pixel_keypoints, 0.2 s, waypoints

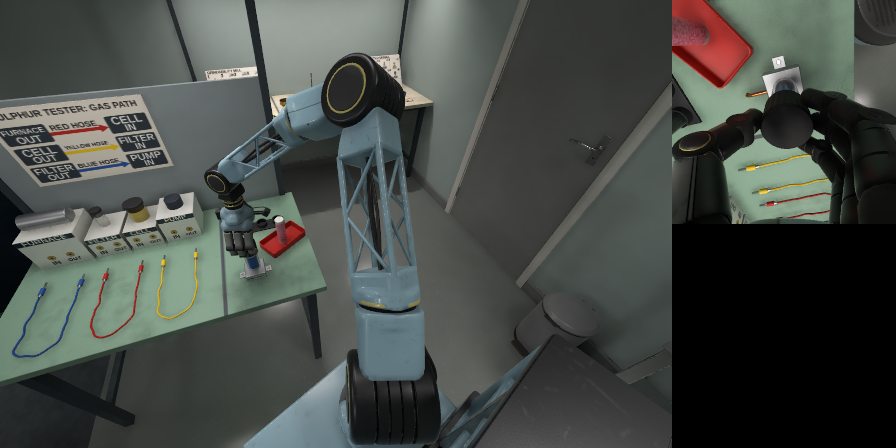R -309 69 951, 0 74 68, 4 68 -73, 51, tips 0 -35 176, 30 26 176, 0 39 178, -30 26 176. Camera 1662, 0 -73 -69

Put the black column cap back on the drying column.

R403490500415521493406537508t500513497i500499500m500483497r500500500
